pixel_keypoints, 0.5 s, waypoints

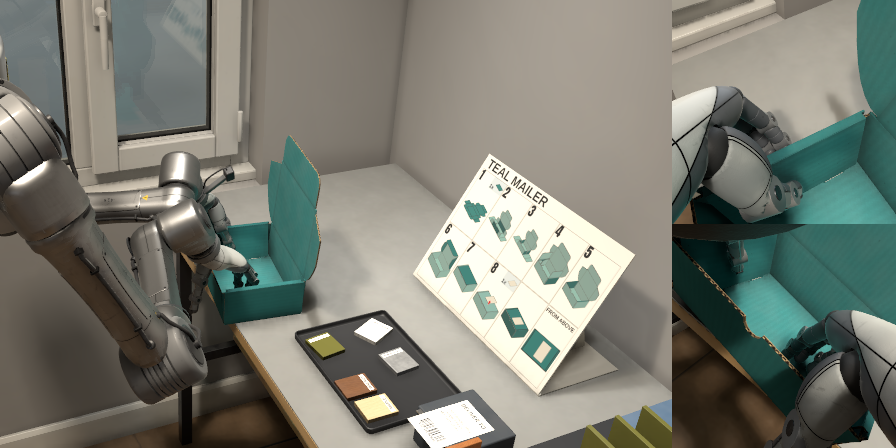R -232 143 1756, -20 84 51, 75 -20 63, 100, tips 9 -5 134, 25 107 135, 7 115 134, -11 108 132. L -224 40 1910, 42 84 34, 21 28 -94, 20, tips 16 -34 133, 25 -68 134, 6 -72 134, -11 -70 132. Base. Camera 1775, 8 -87 -50

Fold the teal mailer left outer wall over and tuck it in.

R396534497359616498408601496t500501500m498495503r500500500 L368455501394529506393525497t502480494i499510497m500507499r500504500 B500500500
